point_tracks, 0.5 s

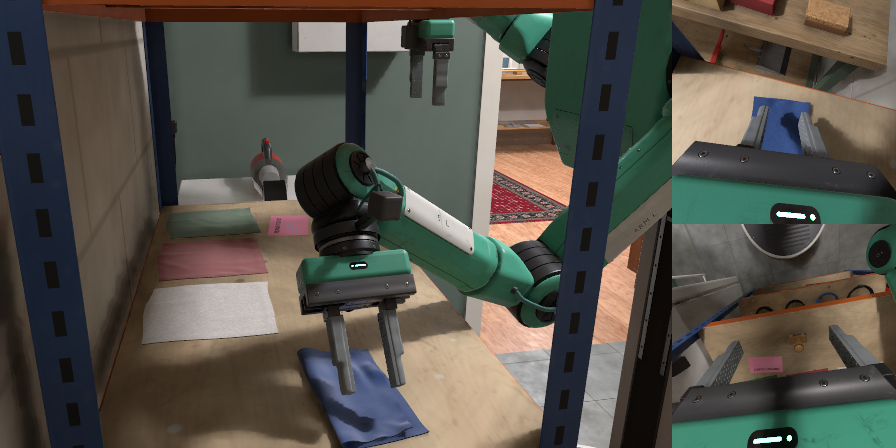R 156 -223 1039, 0 95 31, 18 30 -94, 110. L 35 149 583, 16 93 -34, -97 8 -25, 39. Camera 367, 0 -95 -31
0: (429.0, 19.9, 1.002)
1: (414.2, 89.8, 1.100)
2: (438.7, 97.4, 0.978)
10: (349.8, 259.3, 0.624)
11: (341.3, 381.1, 0.576)
12: (399.4, 372.6, 0.590)

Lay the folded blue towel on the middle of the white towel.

0: (429.1, 19.9, 1.002)
1: (414.2, 89.8, 1.099)
2: (438.8, 97.5, 0.978)
10: (346.4, 292.0, 0.625)
11: (343.3, 416.5, 0.576)
12: (399.8, 404.9, 0.594)
